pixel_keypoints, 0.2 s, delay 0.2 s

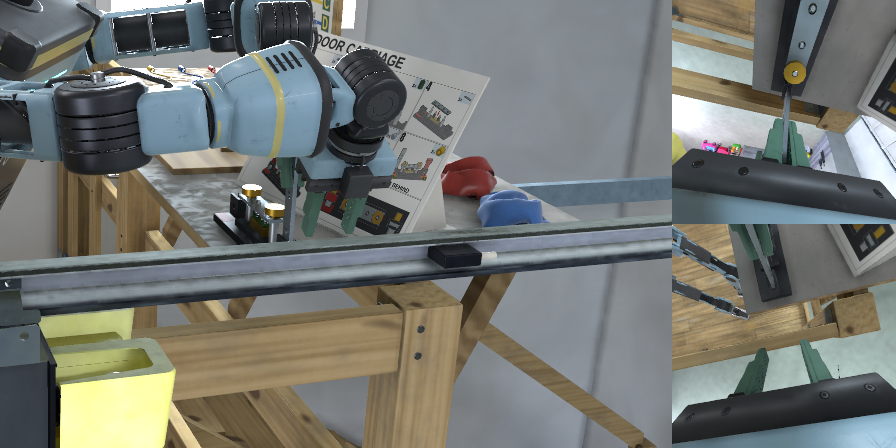R -9 0 1430, -23 76 61, 91 -6 41, 45. L -60 -62 1533, 6 100 0, 91 -6 42, 6. Base. Camera 555, 8 -95 -31

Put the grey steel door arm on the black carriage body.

R514386500 L451310502462440501449441502 B500500500
